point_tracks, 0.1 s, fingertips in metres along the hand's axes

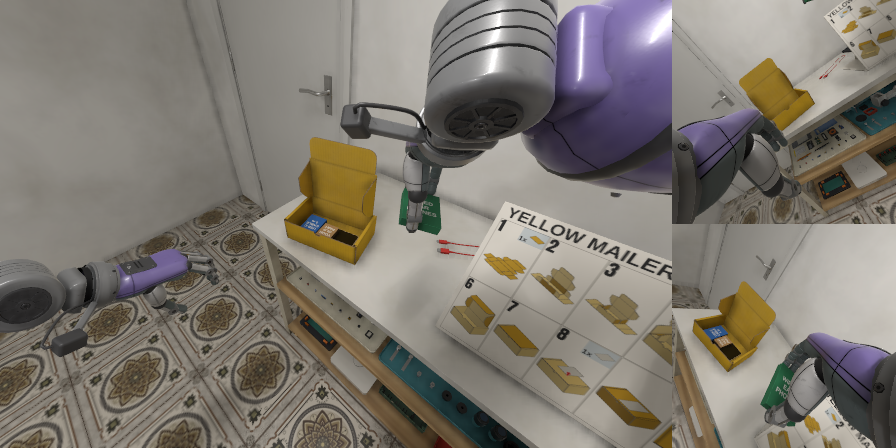R 111 -29 368, 6 72 69, 22 -69 69, 65, tips 16 7 125, 20 87 125, 4 87 125, -12 85 122. L -267 132 488, 16 59 79, -61 69 -39, 56, tips 15 -12 125, 21 -82 125, 4 -83 126, -13 -82 122. Base. Camera 1312, 0 -75 -66
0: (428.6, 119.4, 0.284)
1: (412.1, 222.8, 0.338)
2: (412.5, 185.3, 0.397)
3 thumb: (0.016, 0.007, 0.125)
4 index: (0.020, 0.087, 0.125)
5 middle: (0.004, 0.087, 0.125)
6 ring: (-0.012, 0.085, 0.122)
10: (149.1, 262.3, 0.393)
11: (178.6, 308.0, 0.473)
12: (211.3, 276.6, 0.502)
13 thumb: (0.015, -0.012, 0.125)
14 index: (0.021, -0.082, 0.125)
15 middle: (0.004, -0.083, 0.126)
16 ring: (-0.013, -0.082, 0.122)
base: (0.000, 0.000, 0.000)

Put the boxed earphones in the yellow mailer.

0: (428.0, 119.3, 0.284)
1: (411.8, 218.9, 0.344)
2: (412.1, 188.1, 0.392)
3 thumb: (0.017, 0.028, 0.123)
4 index: (0.021, 0.075, 0.124)
5 middle: (0.004, 0.081, 0.125)
6 ring: (-0.012, 0.083, 0.122)
10: (148.9, 262.4, 0.393)
11: (178.5, 308.1, 0.473)
12: (211.3, 276.6, 0.502)
16 ring: (-0.013, -0.083, 0.122)
base: (0.016, 0.035, -0.045)
